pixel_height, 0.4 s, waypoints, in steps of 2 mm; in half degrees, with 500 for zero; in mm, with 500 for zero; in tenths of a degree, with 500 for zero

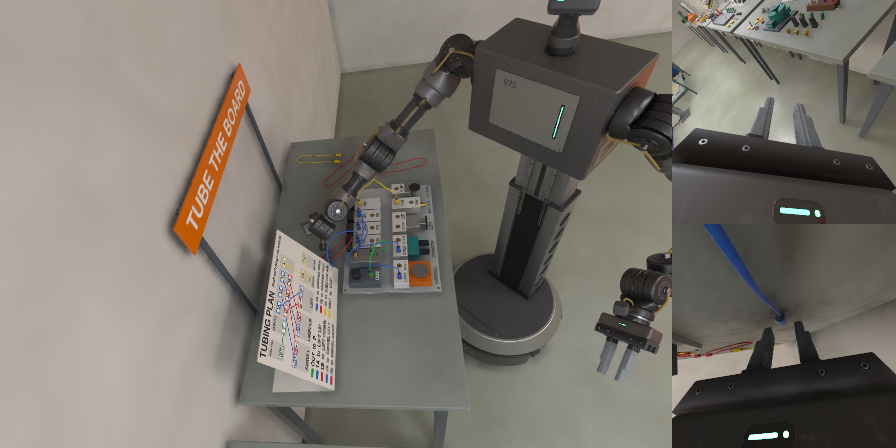R -307 1194 998, -32 64 70, -91 1 -42, 29. L 441 997 300, -49 45 -75, -47 59 66, 28. Base. Camera 2083, -14 77 62, 98 18 0

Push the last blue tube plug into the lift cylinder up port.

R313223437499501501499 L611372543 B500500500
